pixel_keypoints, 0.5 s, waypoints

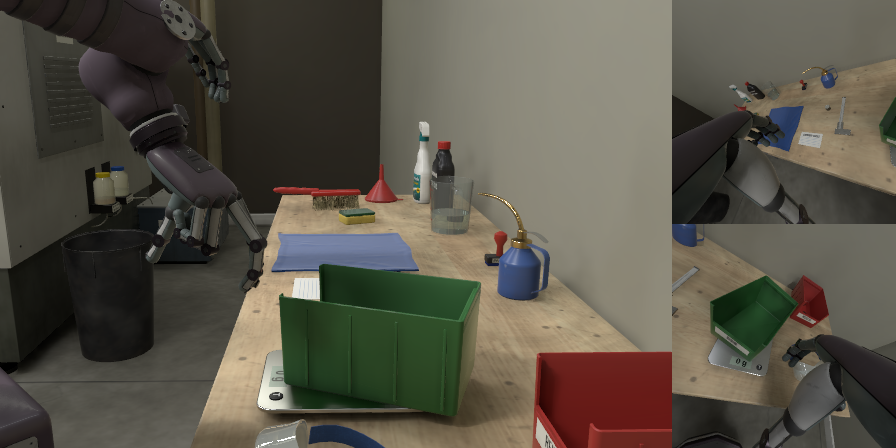R -166 52 735, -13 95 27, 94 20 -27, 114, tips 15 -24 137, 24 110 141, 7 107 141, -9 32 70, -22 32 63. L -233 -201 940, 0 97 23, -69 17 -70, 114, tips 15 24 137, 21 -109 141, 4 -109 141, -13 -110 136, -28 -111 118. Camera 411, 0 -97 -23

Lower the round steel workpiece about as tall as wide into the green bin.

R389415533347543523421565541t500520502i500481500m500483499r500500500l500500500 L346186500311308500386305500
